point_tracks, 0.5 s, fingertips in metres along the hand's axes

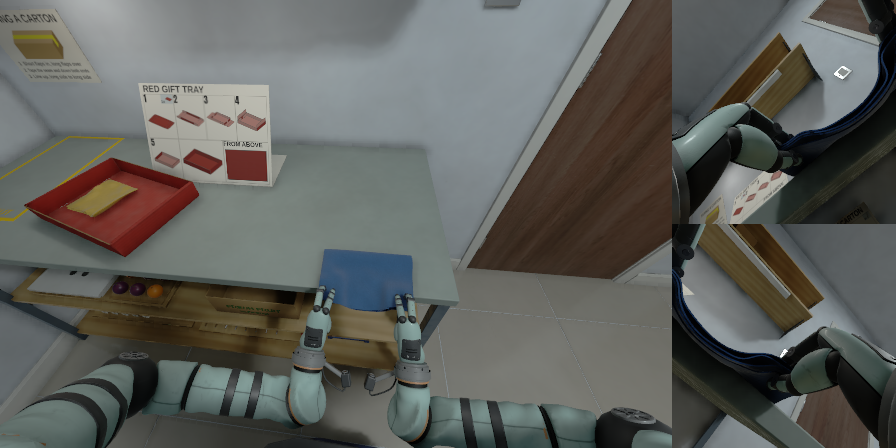R 138 162 544, 8 -57 82, -1 -82 -57, 1, tips 13 30 106, 20 43 106, 2 45 106. L -17 151 562, 18 -56 81, -2 82 57, 0, tips 14 -29 106, 22 -41 105, 2 -44 106. Base. Head 8 36. Camera 1312, -3 -68 -73
0: (408.9, 355.6, 0.445)
1: (399.4, 302.8, 0.550)
2: (400.8, 296.3, 0.538)
3 thumb: (0.013, 0.030, 0.106)
4 index: (0.020, 0.043, 0.106)
5 middle: (0.002, 0.045, 0.106)
10: (313.4, 343.4, 0.465)
11: (327.1, 295.2, 0.568)
12: (327.1, 288.9, 0.556)
13 thumb: (0.014, -0.029, 0.106)
14 index: (0.022, -0.041, 0.105)
15 middle: (0.002, -0.044, 0.106)
base: (0.000, 0.000, 0.000)
head: (0.138, 0.629)

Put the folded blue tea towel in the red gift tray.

0: (413.0, 337.0, 0.424)
1: (401.2, 294.0, 0.538)
2: (402.3, 286.3, 0.529)
3 thumb: (0.015, 0.055, 0.096)
4 index: (0.016, 0.028, 0.099)
5 middle: (0.004, 0.036, 0.101)
10: (313.5, 324.8, 0.444)
11: (327.5, 286.2, 0.556)
12: (327.7, 278.7, 0.548)
13 thumb: (0.015, -0.054, 0.097)
14 index: (0.016, -0.029, 0.099)
15 middle: (0.004, -0.036, 0.102)
